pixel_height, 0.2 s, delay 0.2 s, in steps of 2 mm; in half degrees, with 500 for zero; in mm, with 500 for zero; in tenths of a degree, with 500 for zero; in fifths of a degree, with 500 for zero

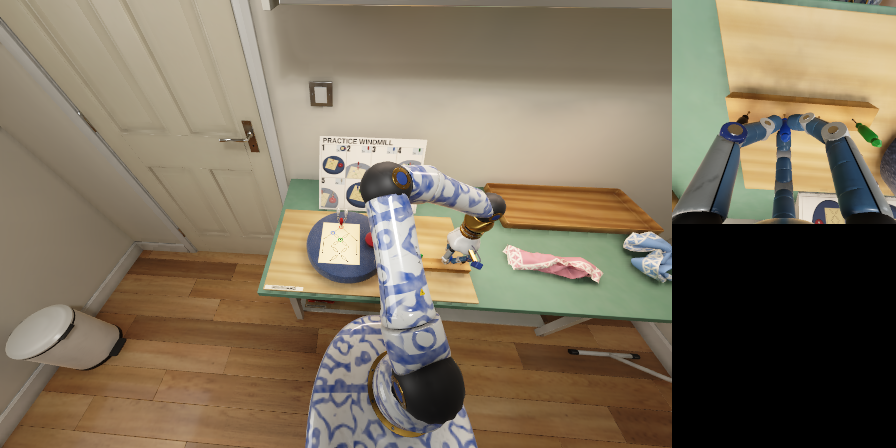R 387 670 403, 1 100 0, -87 0 49, 8, tips 0 -11 146, 11 6 146, -11 6 146. Base. Head 0 50. Camera 1540, 0 77 64, 100 0 0

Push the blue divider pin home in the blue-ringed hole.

R450257439500500500492t500505498i494496497m507497497 B500500500 E499500
